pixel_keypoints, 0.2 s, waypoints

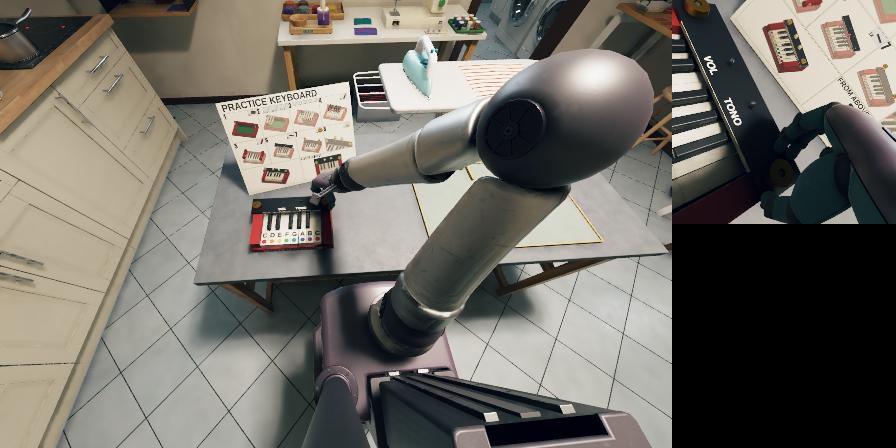R -37 -74 725, 0 51 86, -63 -66 40, 40, tips 15 19 124, 24 74 125, 7 75 125, -10 40 66, -21 39 60. Base. Head -4 60. Camera 666, 0 -50 -87

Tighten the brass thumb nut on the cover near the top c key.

R486426500496473499480455500t500500500i500500500r500500500l500500500 B500500500
